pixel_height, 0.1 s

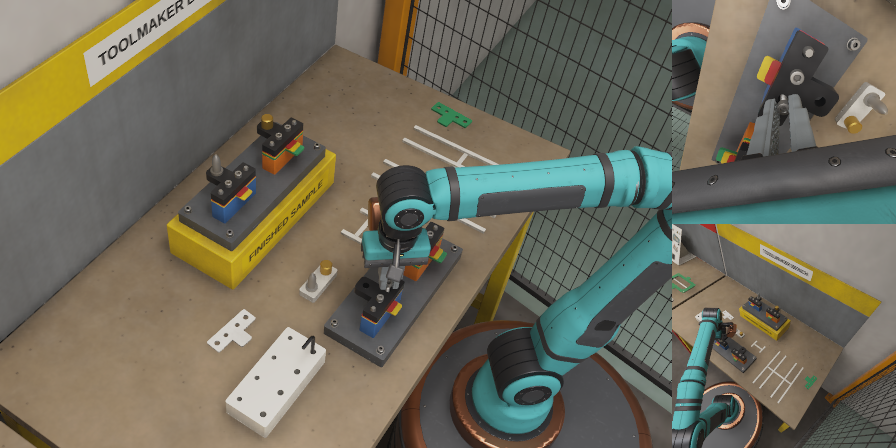R 173 1174 884, 0 100 0, -99 0 -12, 12. Camera 1292, 5 76 65, 100 -7 0

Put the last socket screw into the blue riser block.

R388282112500500500488
